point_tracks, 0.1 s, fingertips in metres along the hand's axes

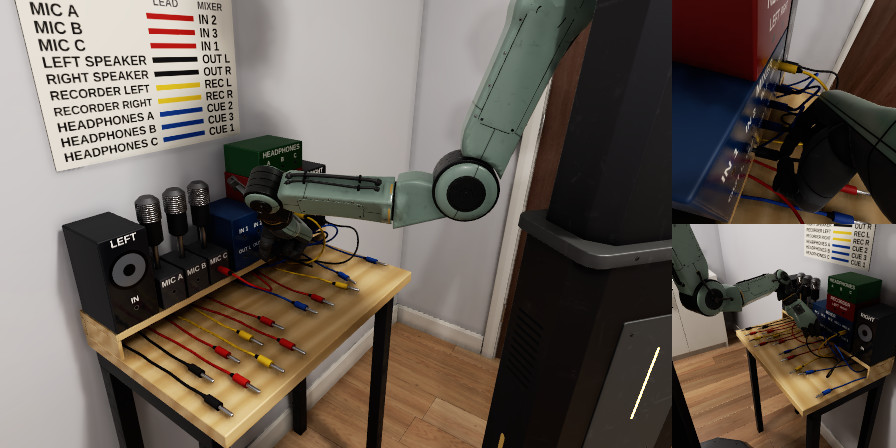R -145 77 995, -38 76 53, 66 -18 73, 0, tips 20 46 129, 25 65 130, 8 54 76, -14 52 68. Base. Camera 539, 2 -92 -39
0: (289.3, 216.8, 0.931)
1: (269.1, 257.5, 0.987)
2: (275.8, 255.5, 1.002)
3 thumb: (0.020, 0.046, 0.129)
4 index: (0.025, 0.065, 0.130)
5 middle: (0.008, 0.054, 0.076)
6 ring: (-0.014, 0.052, 0.068)
base: (0.000, 0.000, 0.000)

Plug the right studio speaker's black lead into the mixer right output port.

0: (282.5, 214.8, 0.938)
1: (262.5, 254.6, 0.995)
2: (269.1, 252.6, 1.010)
3 thumb: (0.024, 0.057, 0.123)
4 index: (0.027, 0.055, 0.125)
